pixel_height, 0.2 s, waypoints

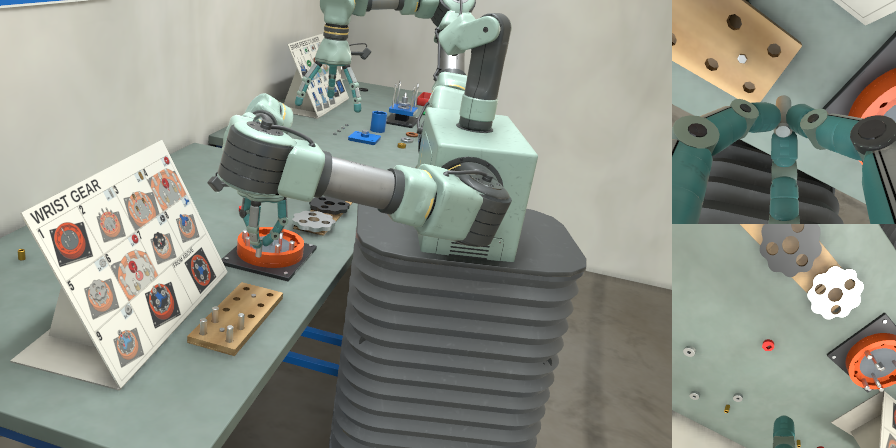R 24 382 1670, 0 100 0, -4 0 -100, 142, tips 0 -82 147, 71 41 147, -71 41 147. L -89 560 1204, 0 100 -1, -74 1 67, 6, tips 0 11 146, 10 -5 146, -10 -5 146. Base. Camera 676, 4 39 92, 99 -11 0

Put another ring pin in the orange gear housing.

R328099294500500500500 L262223117500494501494t500489494i487508492m514508491 B500500500
